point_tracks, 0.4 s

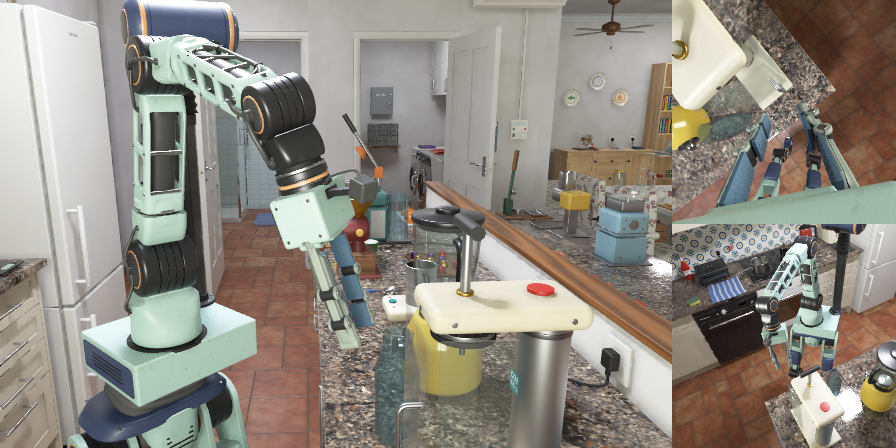R 23 123 669, 32 92 21, -36 33 -88, 44. Camera 1504, -1 -97 -23
0: (322.2, 233.1, 0.644)
1: (360.8, 308.2, 0.697)
2: (344.4, 332.7, 0.641)

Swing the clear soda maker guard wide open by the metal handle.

0: (325.8, 301.3, 0.659)
1: (357.3, 369.5, 0.717)
2: (358.0, 396.1, 0.655)
